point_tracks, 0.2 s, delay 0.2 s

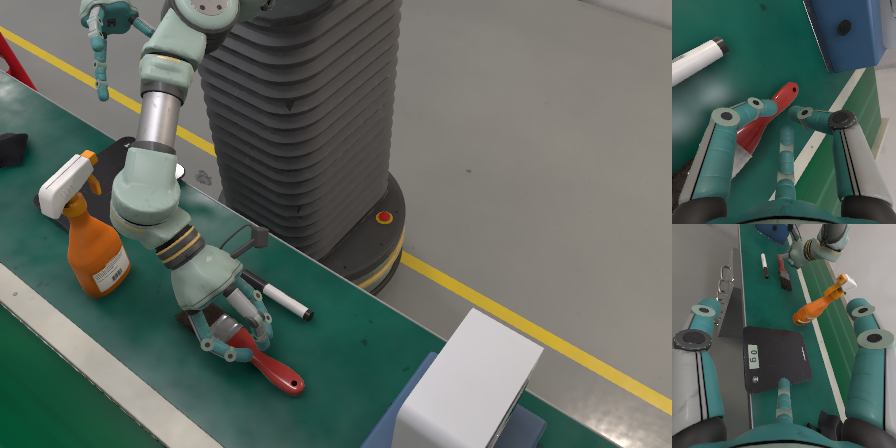R -350 -262 1010, 35 90 -24, -89 25 -38, 142, tips 0 -82 147, 71 41 147, -71 41 147. L -107 160 820, 56 79 25, 56 -14 -81, 20, tips 0 14 143, 19 -7 145, -19 -6 145. Camera 774, 0 -66 -75
0: (105.8, 6.4, 1.039)
1: (173.2, 58.2, 1.041)
2: (73.6, 73.1, 0.980)
3: (0.000, -0.082, 0.147)
4: (0.071, 0.041, 0.147)
5: (-0.071, 0.041, 0.147)
10: (201.1, 272.9, 0.790)
11: (262.6, 341.3, 0.803)
12: (249.3, 340.9, 0.836)
13: (0.000, 0.014, 0.143)
14: (0.019, -0.007, 0.145)
15: (-0.019, -0.006, 0.145)

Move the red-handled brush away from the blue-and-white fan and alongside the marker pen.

0: (105.8, 6.4, 1.039)
1: (173.1, 58.2, 1.041)
2: (73.6, 73.0, 0.980)
10: (224.1, 240.8, 0.727)
11: (300.2, 315.2, 0.722)
12: (266.5, 316.5, 0.792)
13: (0.000, 0.040, 0.147)
14: (0.036, -0.020, 0.146)
15: (-0.036, -0.019, 0.146)
